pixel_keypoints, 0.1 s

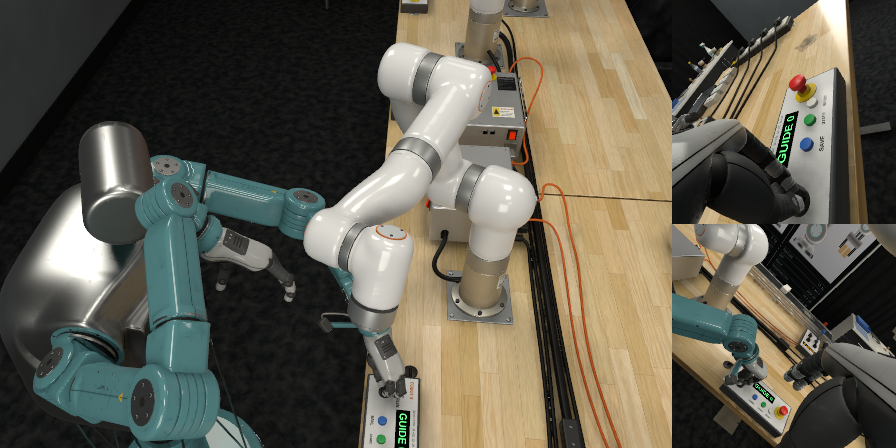R -137 106 1041, 2 71 71, 99 6 -10, 96, tips 15 -12 123, 21 106 124, 4 106 125. L 97 329 1246, 2 71 70, -54 -58 61, 3, tips 14 -38 124, 18 -56 125, 4 -56 125. Camera 2088, -2 -71 -71

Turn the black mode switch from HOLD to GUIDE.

R409520500 L549692500545737499549745502t502474489i502519491m500507497
